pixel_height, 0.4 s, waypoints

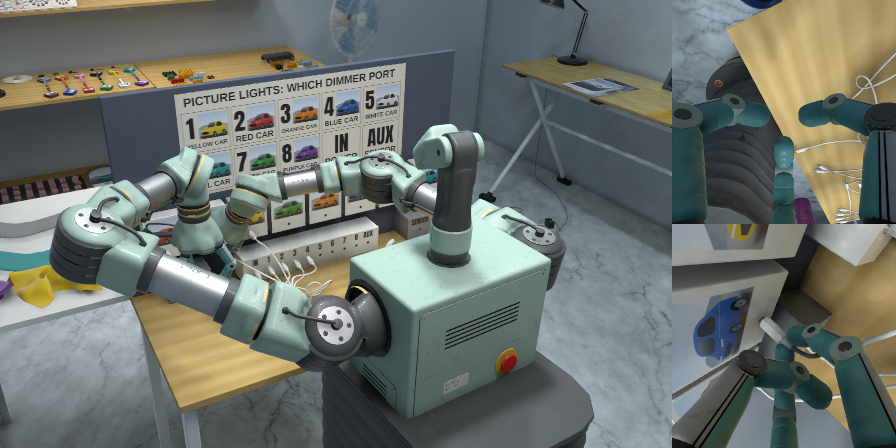R -286 796 1385, -46 79 41, 24 55 -80, 17, tips 0 28 100, 9 6 146, -8 5 146. L -258 716 1094, 0 100 0, -59 0 81, 28, tips 0 22 132, 19 -11 133, -19 -11 132. Base. Camera 924, 0 47 88, 100 0 0

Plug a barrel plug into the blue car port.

R213244128501500500487t500500501i494494500m503495501 L201284209500500500499t500500500i500500500m501500500 B500500500
